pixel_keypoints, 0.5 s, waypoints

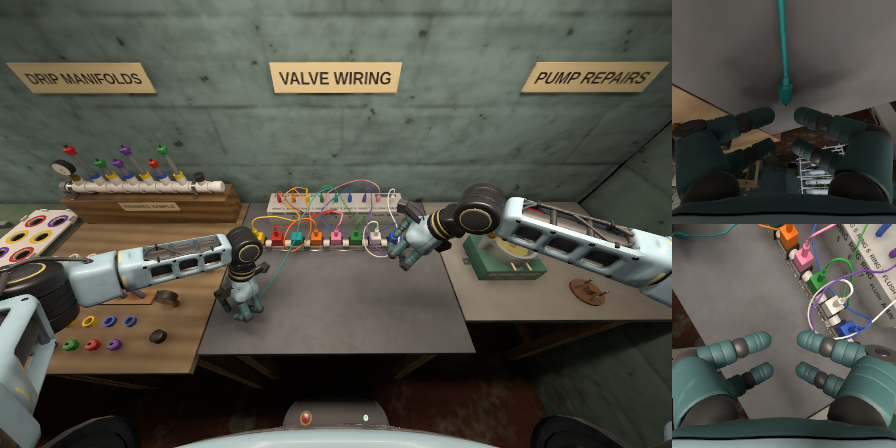R 146 58 557, -43 38 82, 51 -65 57, 21, tips 19 -19 109, 19 19 109, -19 20 109, -19 -19 109. L -264 240 603, -25 87 43, 83 42 -37, 16, tips 19 16 109, 19 -16 109, -19 -16 109, -19 16 109. Base. Head 0 49. Camera 650, 0 -66 -75

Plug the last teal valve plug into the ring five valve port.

R595508500t500500500i500500500m500500500r500501500 L412586556415640553405627556t500500500i500500500m500500500r500500500 B500500500
